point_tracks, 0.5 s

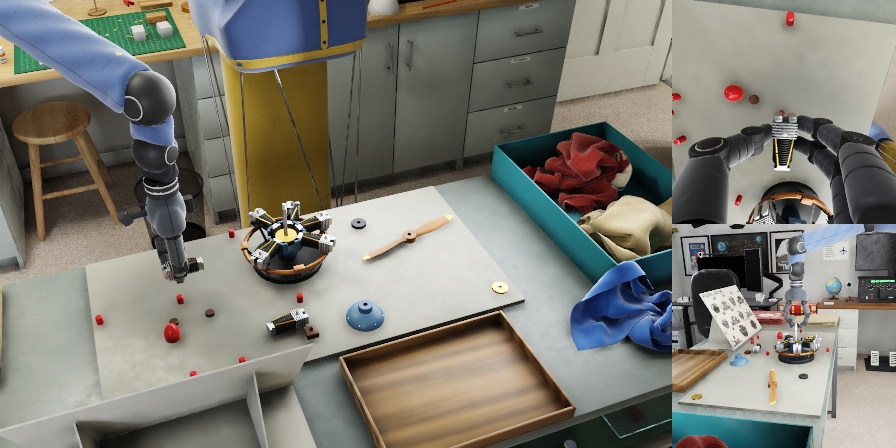R -309 82 1375, 0 79 61, -38 -56 73, 23, tips 0 -24 175, 15 23 177, -15 22 177. Base. Camera 1014, -1 -78 -62
0: (166.2, 215.7, 1.302)
1: (177.7, 272.3, 1.359)
2: (172.8, 258.7, 1.391)
3: (0.000, -0.024, 0.175)
4: (0.015, 0.023, 0.177)
5: (-0.015, 0.022, 0.177)
base: (0.000, 0.000, 0.000)

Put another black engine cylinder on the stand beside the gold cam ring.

0: (226.1, 179.1, 1.351)
1: (231.2, 232.9, 1.414)
2: (230.2, 224.2, 1.436)
3: (0.000, -0.002, 0.166)
4: (0.015, 0.004, 0.171)
5: (-0.015, 0.004, 0.171)
